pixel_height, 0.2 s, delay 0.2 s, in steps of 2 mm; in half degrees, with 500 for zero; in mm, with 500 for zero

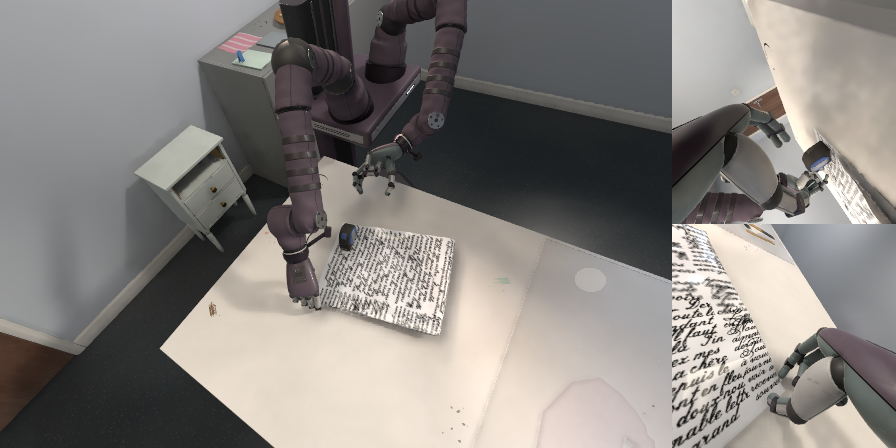R -168 840 352, 0 100 1, 19 1 -98, 9, tips 16 26 140, 15 66 141, 6 35 80, -9 32 70, -22 32 62. L 13 763 650, -30 28 -91, 92 -16 -36, 72, tips 15 1 140, 24 -86 141, 6 -86 140, -9 -32 70, -22 -31 63. Camera 1754, -11 81 57, 99 13 0

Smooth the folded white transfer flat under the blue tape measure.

R316295455500500500496t500503499i500499500m500500500r500500500l500500500 L360199487513493507499t500500500i500500500m501500500r500500500l500500500
